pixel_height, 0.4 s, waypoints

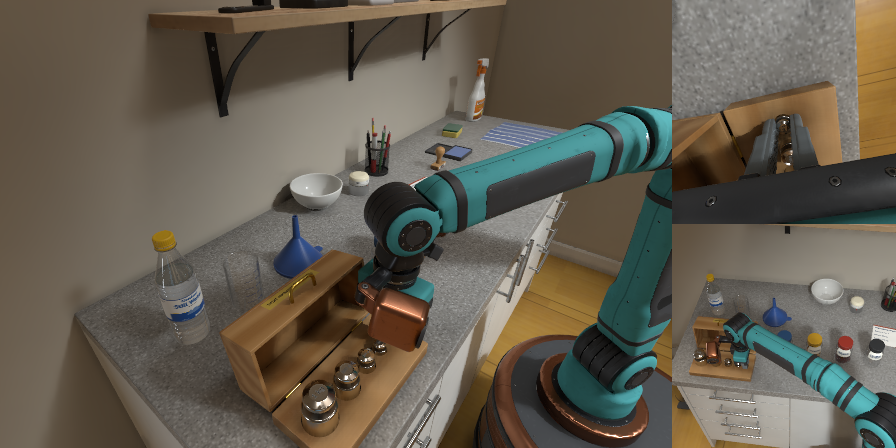R 86 491 434, 0 100 0, 77 0 -63, 15. Camera 530, -1 53 85, 100 1 0

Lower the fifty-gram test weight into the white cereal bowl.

R390325053500500500485
